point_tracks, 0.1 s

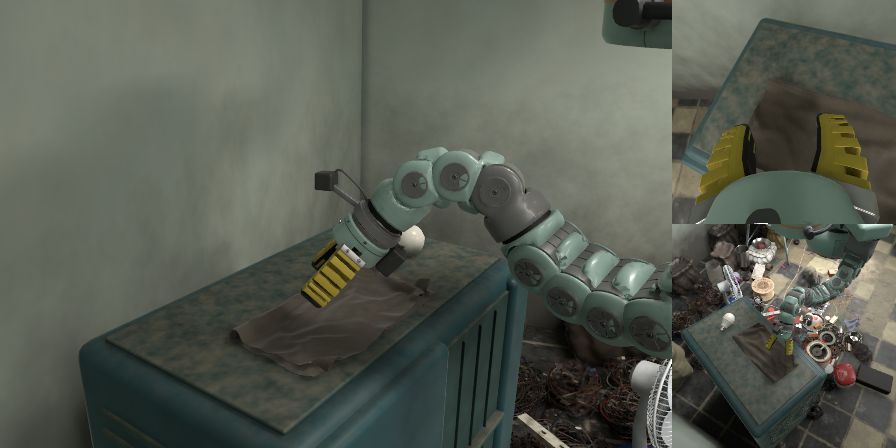R -22 73 787, -67 67 34, 13 -34 93, 62. Camera 427, 0 -94 -34
0: (381.9, 217.4, 0.746)
1: (313.6, 292.9, 0.749)
2: (323.1, 265.9, 0.825)

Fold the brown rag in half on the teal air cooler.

0: (386.4, 232.6, 0.734)
1: (322.2, 310.4, 0.739)
2: (325.0, 287.3, 0.798)
